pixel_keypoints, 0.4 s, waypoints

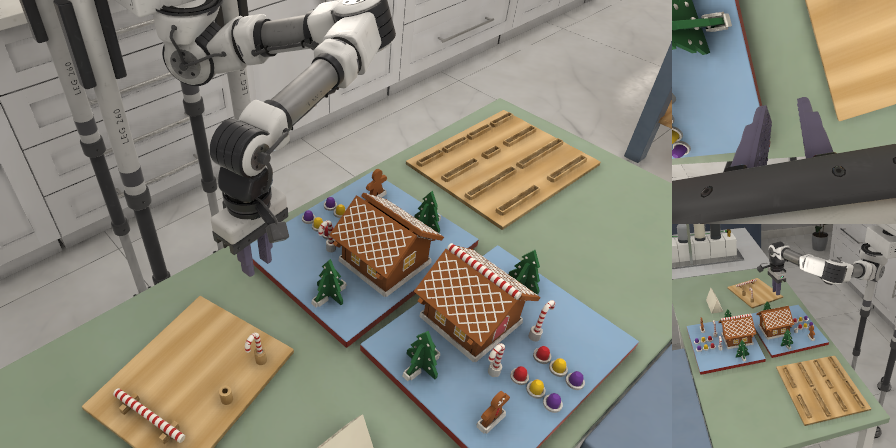R -127 60 936, 0 72 69, -67 51 -54, 27. Base. Camera 781, 0 -73 -68

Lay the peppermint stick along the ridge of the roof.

R343580393369646404345678399 B500500500
